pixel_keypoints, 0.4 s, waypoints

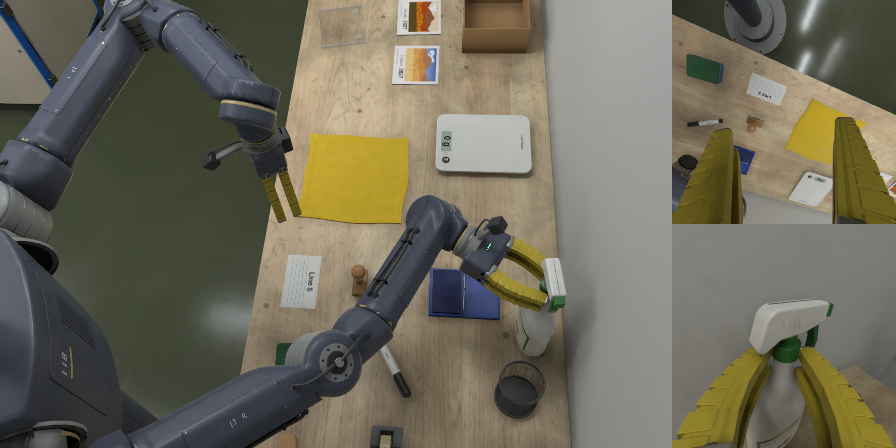R 374 120 1172, 81 52 -26, -58 72 -37, 30. L -112 -67 1257, 10 51 85, -38 -77 51, 110. Camera 2154, -10 -51 -85

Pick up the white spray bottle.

R648536483711583478705597486 L428388500428406501452487499
